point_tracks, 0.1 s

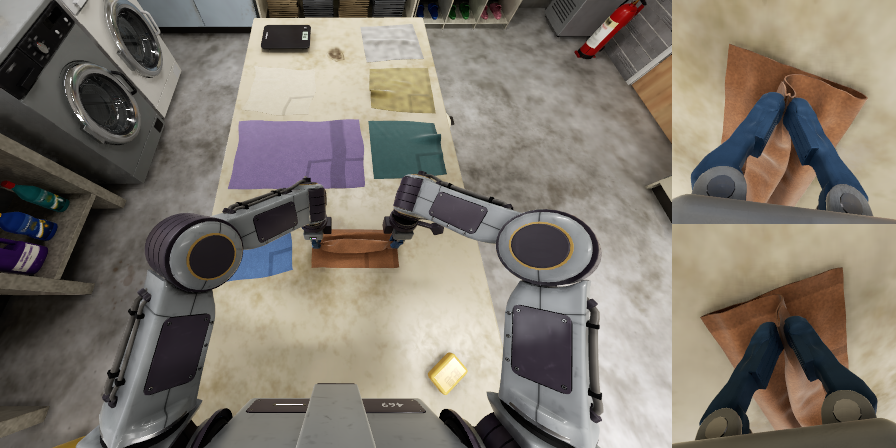R 168 50 639, 0 60 80, -1 80 -60, 2. L -56 51 639, 0 60 80, 1 -80 60, 1. Base. Head 0 69. Camera 1481, 0 -36 -93
0: (404.4, 214.0, 0.543)
1: (393.3, 237.4, 0.646)
2: (394.5, 243.9, 0.633)
10: (311.8, 214.3, 0.543)
11: (315.5, 237.9, 0.646)
12: (315.1, 244.1, 0.633)
base: (0.000, 0.000, 0.000)
head: (0.002, 1.200)

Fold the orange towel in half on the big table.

0: (407.1, 206.2, 0.518)
1: (394.9, 227.9, 0.627)
2: (395.8, 234.2, 0.616)
10: (310.7, 206.0, 0.518)
11: (314.9, 227.6, 0.627)
12: (314.6, 233.9, 0.617)
